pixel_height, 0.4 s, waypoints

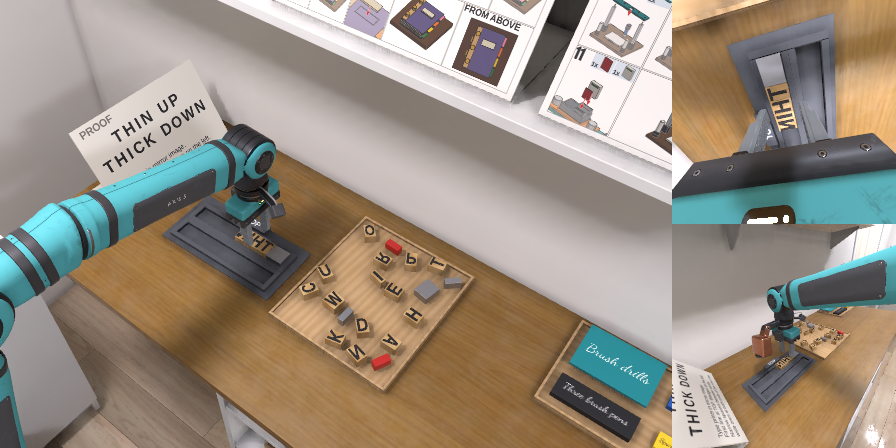R -160 1066 929, -1 100 0, -60 0 -80, 43. Base. Camera 1137, 0 75 67, 100 -1 0

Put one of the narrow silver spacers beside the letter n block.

R283253071500500500506 B500501500
